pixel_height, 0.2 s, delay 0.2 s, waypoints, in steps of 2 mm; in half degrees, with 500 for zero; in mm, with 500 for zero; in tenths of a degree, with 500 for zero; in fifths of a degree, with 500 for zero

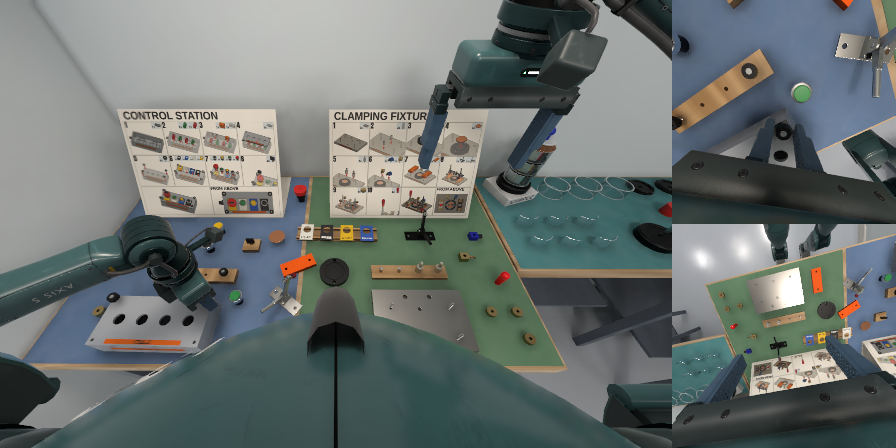R 176 189 271, 0 100 0, -100 0 0, 110. L -274 504 214, 0 100 0, 71 0 -70, 27. Base. Head 0 50. Camera 1430, 0 77 64, 100 0 0

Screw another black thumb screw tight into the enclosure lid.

L206298463500537500475 B500500500 E499500
